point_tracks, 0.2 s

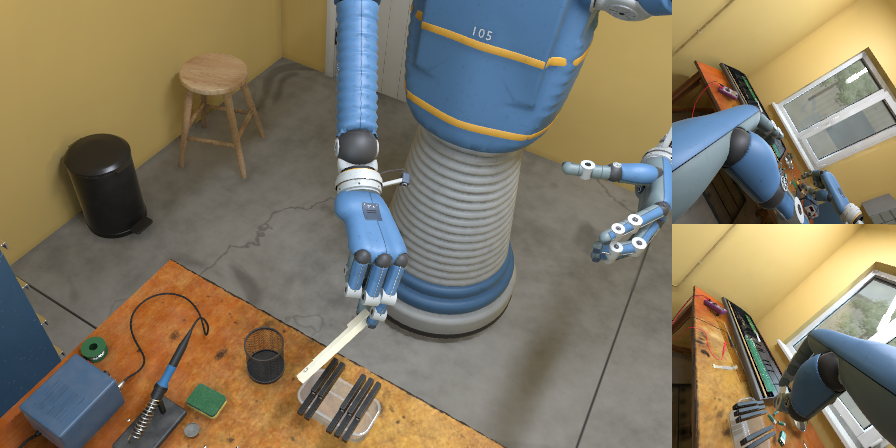R 61 162 1152, -17 95 28, 31 32 -90, 3, tips 27 54 198, 30 95 200, 11 72 101, -19 69 90. L 502 -42 1217, -99 10 -11, -14 -80 59, 154, tips 26 17 196, 37 -167 199, 7 -168 200, -22 -169 194. Camera 1190, 4 -68 -73
0: (379.7, 249.5, 1.118)
1: (365.2, 306.6, 1.162)
2: (369.6, 312.2, 1.141)
3: (0.027, 0.054, 0.198)
4: (0.030, 0.095, 0.200)
5: (0.011, 0.072, 0.101)
6: (-0.019, 0.069, 0.090)
10: (645.6, 196.4, 1.230)
11: (572.7, 169.3, 1.268)
12: (606.7, 237.4, 1.166)
13: (0.026, 0.017, 0.196)
14: (0.037, -0.167, 0.199)
15: (0.007, -0.168, 0.200)
16: (-0.022, -0.169, 0.194)

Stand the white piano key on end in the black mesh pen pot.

0: (364.7, 239.4, 1.106)
1: (357.2, 298.2, 1.151)
2: (359.0, 302.7, 1.132)
3: (0.031, 0.082, 0.188)
4: (0.034, 0.068, 0.189)
10: (645.7, 196.3, 1.230)
11: (572.7, 169.3, 1.268)
12: (606.8, 237.4, 1.166)
